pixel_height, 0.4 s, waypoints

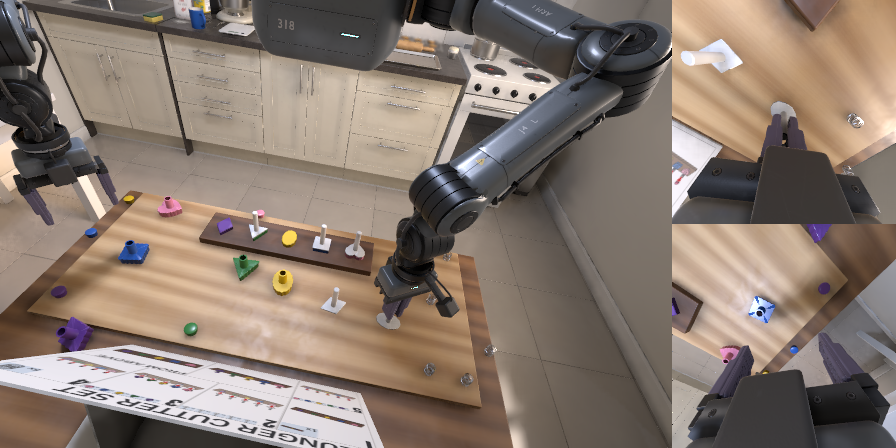R -434 447 464, 0 100 0, -76 0 -65, 94. L 176 546 345, 0 100 0, 93 0 36, 10. Base. Camera 604, 8 69 72, 99 -11 0

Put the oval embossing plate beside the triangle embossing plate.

R080205157 L391303070500494500490 B500500500
